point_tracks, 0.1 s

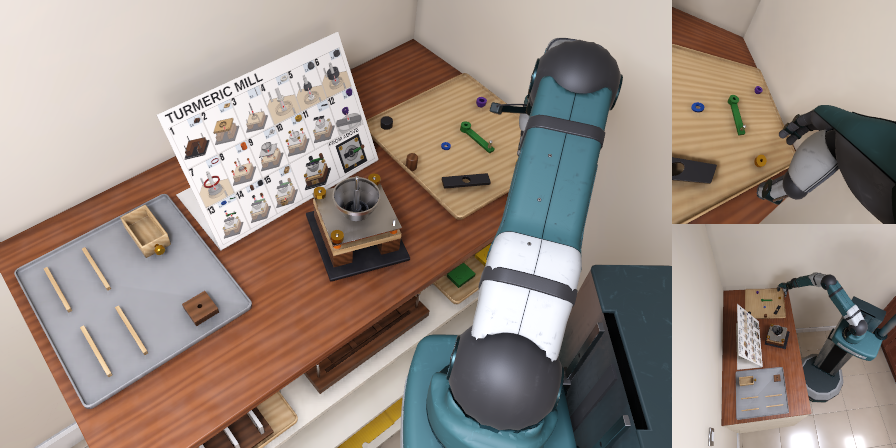R 394 -182 1287, 1 63 78, 33 -74 59, 70, tips 15 5 124, 24 90 126, 7 89 126. Base. Camera 1029, -1 -62 -78
0: (537.9, 90.4, 1.194)
1: (520.3, 150.5, 1.261)
2: (526.8, 122.2, 1.314)
3: (0.015, 0.005, 0.124)
4: (0.024, 0.090, 0.126)
5: (0.007, 0.089, 0.126)
base: (0.000, 0.000, 0.000)

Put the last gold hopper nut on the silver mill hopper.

0: (539.8, 96.5, 1.225)
1: (521.8, 157.2, 1.289)
2: (529.7, 124.2, 1.350)
3: (0.015, -0.004, 0.124)
4: (0.024, 0.096, 0.126)
5: (0.007, 0.097, 0.126)
